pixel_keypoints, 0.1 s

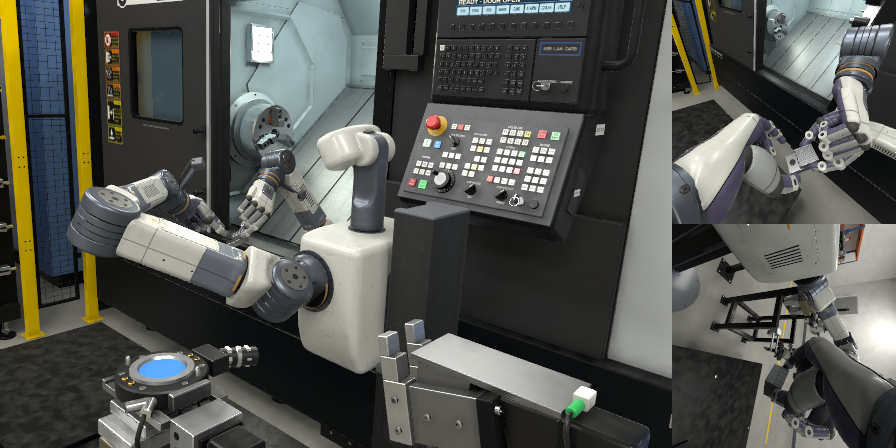R -237 21 1515, -64 77 0, 31 26 -92, 15, tips 19 27 124, 15 69 125, 6 45 62, -10 43 56, -22 42 50. L -286 13 1495, 66 64 39, 30 25 -92, 34, tips 15 -13 124, 15 -80 125, 6 -44 74, -10 -40 66, -22 -39 60. Camera 830, 5 -97 -24

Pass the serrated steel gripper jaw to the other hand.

R436457500406509495407512504t502534487i506466485m500500500r500500500l501499501 L352461500389512501387504501t500500500i500500500m500500500r500500500l500501500
